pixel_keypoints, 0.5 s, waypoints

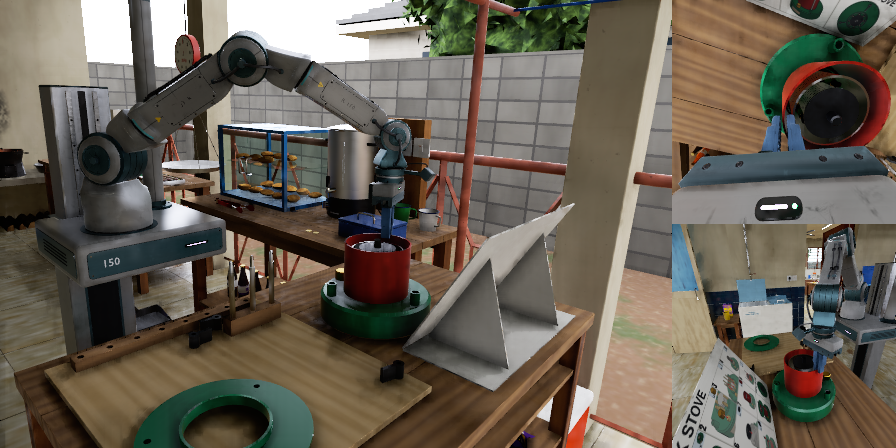R 119 19 1104, -3 97 24, -37 21 -90, 8. Camera 1279, 2 -97 -26

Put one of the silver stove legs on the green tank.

R521418461522495467518500459
